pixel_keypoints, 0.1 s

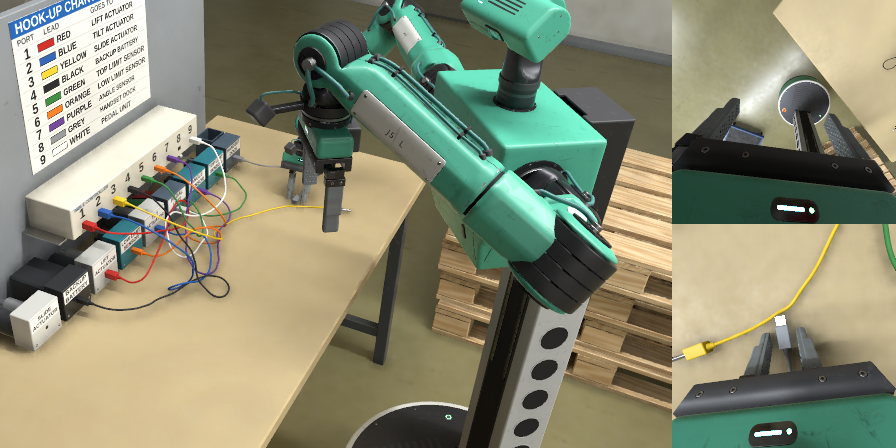R -108 -78 2168, -18 95 25, -95 -24 21, 32. L -22 -35 1061, -8 83 56, -25 -56 79, 110. Base. Camera 1968, 8 -83 -56

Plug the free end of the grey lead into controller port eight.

R468395500464458502457456499 L489343500473425500495500500
